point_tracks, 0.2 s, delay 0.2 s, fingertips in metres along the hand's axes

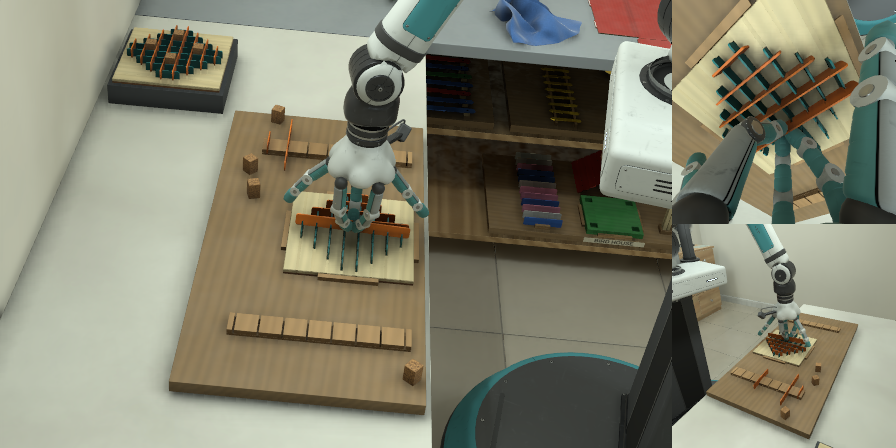R 26 -6 1606, -12 79 60, -6 59 -80, 2, tips 0 -8 146, 106 -34 135, 6 7 147, -7 7 147, -100 -33 139. Camera 1068, 7 -78 -63
0: (362.6, 153.0, 1.535)
1: (352.4, 214.6, 1.615)
2: (351.7, 223.0, 1.597)
3 thumb: (0.000, -0.008, 0.146)
4 index: (0.106, -0.034, 0.135)
5 middle: (0.006, 0.007, 0.147)
6 ring: (-0.007, 0.007, 0.147)
7 little: (-0.100, -0.033, 0.139)

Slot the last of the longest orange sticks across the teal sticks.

0: (362.1, 156.5, 1.538)
1: (351.9, 218.1, 1.617)
2: (351.3, 225.9, 1.601)
3 thumb: (0.000, -0.005, 0.145)
4 index: (0.106, -0.034, 0.136)
5 middle: (0.002, 0.003, 0.144)
6 ring: (-0.003, 0.004, 0.145)
